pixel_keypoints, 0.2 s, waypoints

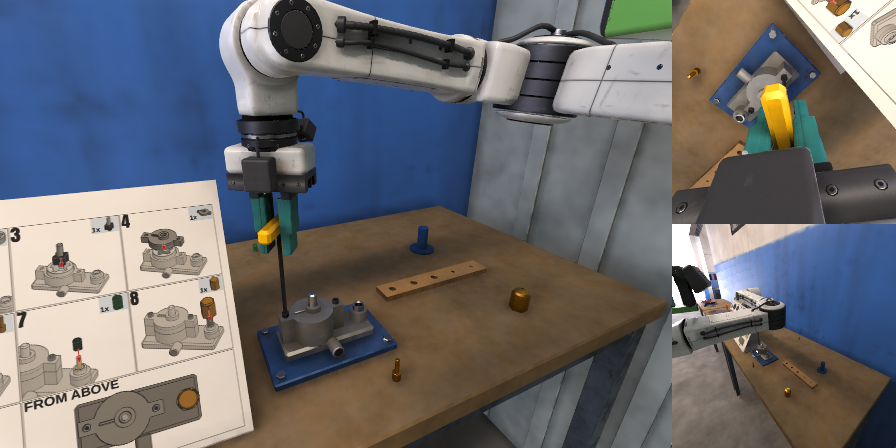R -74 23 423, 2 93 36, -98 -6 19, 20. Base. Camera 364, -2 -93 -37

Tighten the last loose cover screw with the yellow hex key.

R434387502448529498437524505 B500500500
